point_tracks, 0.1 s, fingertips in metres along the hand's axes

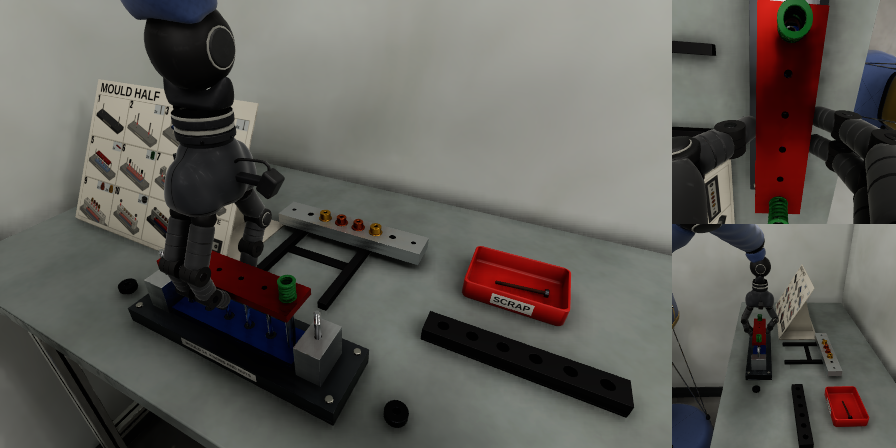R -135 63 481, -1 85 52, -47 46 -76, 47, tips 0 -36 177, 15 34 178, -15 34 178. Base. Camera 435, -1 -84 -54
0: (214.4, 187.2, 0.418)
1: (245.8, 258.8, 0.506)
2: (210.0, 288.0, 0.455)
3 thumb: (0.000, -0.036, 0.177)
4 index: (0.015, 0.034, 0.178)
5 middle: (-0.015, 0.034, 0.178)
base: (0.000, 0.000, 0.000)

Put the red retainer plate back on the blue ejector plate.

0: (215.5, 189.9, 0.420)
1: (243.0, 263.8, 0.502)
2: (215.4, 286.6, 0.463)
3 thumb: (0.000, -0.022, 0.173)
4 index: (0.015, 0.023, 0.176)
5 middle: (-0.015, 0.021, 0.175)
